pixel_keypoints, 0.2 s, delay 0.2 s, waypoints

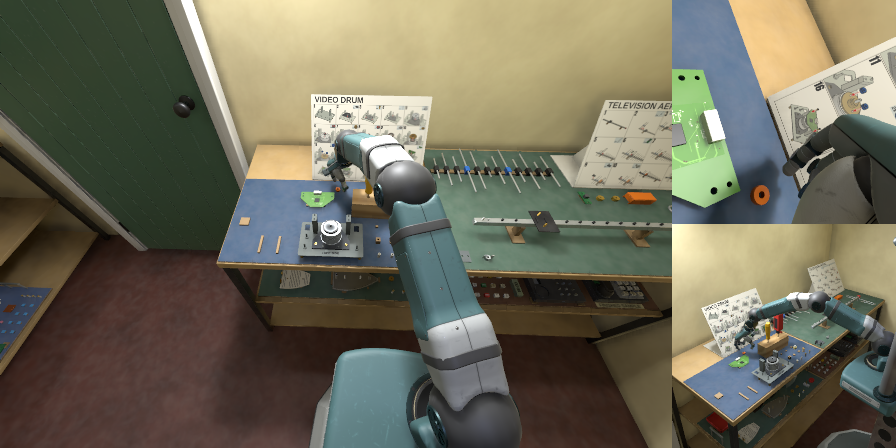R 13 -144 974, 19 69 70, -43 -58 69, 43, tips 16 8 119, 15 89 124, 6 44 74. Base. Head 10 53. Camera 729, 0 -60 -80

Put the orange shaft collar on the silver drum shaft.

R498400502505446514501436501t501511488i501488484m500500500 B500500500 E499500
